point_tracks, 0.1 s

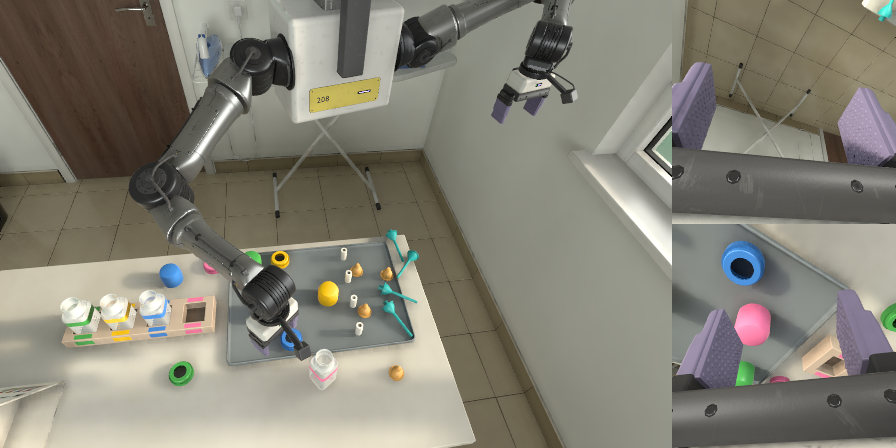R -130 235 815, -6 65 76, -63 56 -53, 72. L 450 -282 952, -5 65 76, -92 27 -30, 94. Base. Camera 940, 5 -65 -76
0: (270.3, 305.0, 0.725)
1: (289.3, 317.4, 0.840)
2: (258.6, 348.1, 0.791)
10: (536.0, 64.3, 0.861)
11: (496.5, 114.8, 0.935)
12: (531.7, 106.5, 0.969)
base: (0.000, 0.000, 0.000)

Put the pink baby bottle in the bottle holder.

0: (301.1, 312.2, 0.726)
1: (317.6, 325.0, 0.839)
2: (285.6, 353.2, 0.794)
10: (536.2, 64.0, 0.861)
11: (496.6, 114.6, 0.935)
12: (531.8, 106.3, 0.969)
